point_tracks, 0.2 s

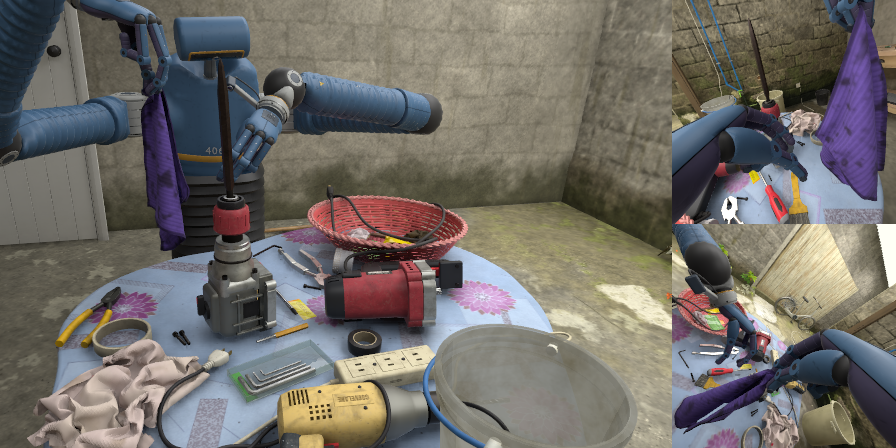R -306 -228 812, 16 93 32, 96 -7 -28, 0, tips 15 33 144, 23 46 143, 6 45 143, -9 36 58. L -205 -91 914, -54 84 -1, -28 -17 94, 36, tips 15 -16 144, 23 -67 142, 6 -67 142, -9 -32 70. Camera 1203, 4 -93 -38
0: (128.0, 6.7, 0.773)
1: (144.3, 85.8, 0.815)
2: (154.7, 84.0, 0.809)
3: (0.015, 0.033, 0.144)
4: (0.023, 0.046, 0.143)
5: (0.006, 0.045, 0.143)
6: (-0.009, 0.036, 0.058)
10: (259.6, 119.8, 0.915)
11: (223.5, 172.9, 0.940)
12: (225.6, 175.2, 0.887)
13: (0.015, -0.016, 0.144)
14: (0.023, -0.067, 0.142)
15: (0.006, -0.067, 0.142)
16: (-0.009, -0.032, 0.070)

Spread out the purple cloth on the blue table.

0: (126.6, 6.8, 0.769)
1: (143.8, 86.1, 0.813)
2: (155.4, 84.1, 0.810)
3: (0.016, 0.055, 0.141)
4: (0.020, 0.035, 0.138)
5: (0.005, 0.035, 0.137)
16: (-0.009, -0.031, 0.070)
